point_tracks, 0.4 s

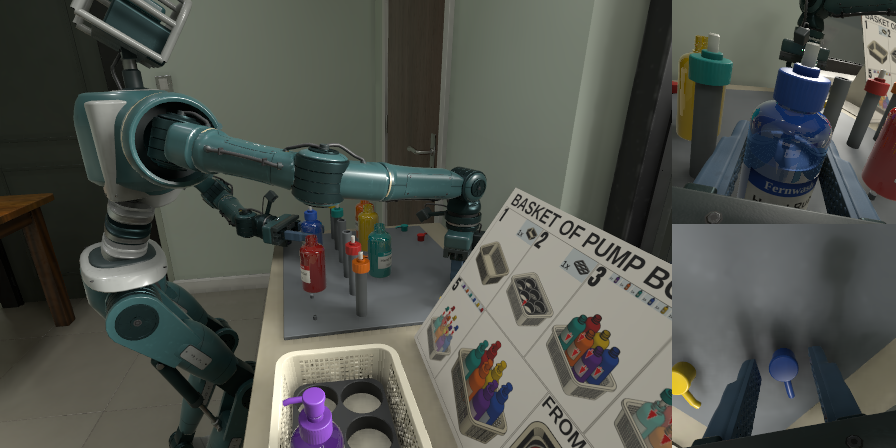R 257 119 806, 4 94 34, 45 -32 83, 40. L -56 23 966, 91 11 -40, -42 32 -85, 52. Base. Camera 1241, -4 -94 -34
0: (461.0, 226.2, 0.765)
1: (454.1, 285.9, 0.781)
2: (459.3, 273.4, 0.831)
10: (273.1, 226.7, 1.014)
11: (306.3, 237.1, 0.935)
12: (319.5, 227.3, 0.997)
base: (0.000, 0.000, 0.000)

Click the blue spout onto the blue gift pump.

0: (460.5, 229.3, 0.768)
1: (453.7, 288.7, 0.783)
2: (458.8, 276.1, 0.833)
10: (273.1, 226.8, 1.014)
11: (307.1, 236.5, 0.939)
12: (318.7, 227.9, 0.993)
